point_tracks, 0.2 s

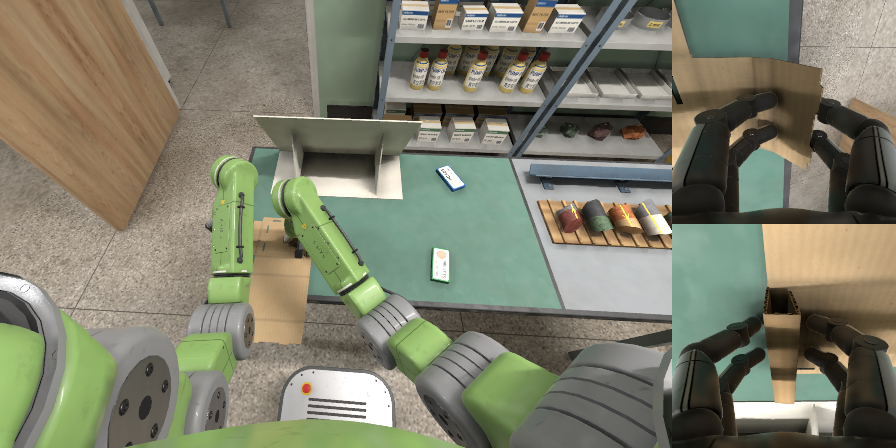R -78 43 814, 1 38 93, -100 -4 3, 43, tips 18 -29 147, 18 30 147, -18 29 147, -18 -29 147. L -294 23 814, -32 49 81, -95 -22 -24, 24, tips 18 26 145, 18 -14 144, -18 -14 144, -18 17 144. Base. Head 4 58. Camera 1595, 0 -53 -85
0: (302.1, 222.0, 0.703)
1: (318.3, 238.7, 0.813)
2: (296.1, 237.8, 0.815)
3: (0.018, -0.029, 0.147)
4: (0.018, 0.030, 0.147)
5: (-0.018, 0.029, 0.147)
6: (-0.018, -0.029, 0.147)
10: (231.8, 208.5, 0.717)
11: (222.3, 229.3, 0.809)
12: (238.6, 232.7, 0.819)
13: (0.018, 0.026, 0.145)
14: (0.018, -0.014, 0.144)
15: (-0.018, -0.014, 0.144)
16: (-0.018, 0.017, 0.144)
base: (0.000, 0.000, 0.000)
head: (0.071, 1.014)

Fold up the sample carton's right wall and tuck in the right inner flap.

0: (301.6, 224.0, 0.709)
1: (321.6, 240.3, 0.818)
2: (293.0, 239.2, 0.822)
3: (0.018, -0.029, 0.146)
4: (0.018, 0.049, 0.149)
6: (-0.018, -0.029, 0.146)
10: (231.5, 209.2, 0.721)
11: (224.7, 230.5, 0.815)
12: (235.2, 232.6, 0.822)
13: (0.018, 0.022, 0.144)
14: (0.018, -0.007, 0.142)
15: (-0.018, -0.008, 0.142)
16: (-0.018, 0.012, 0.144)
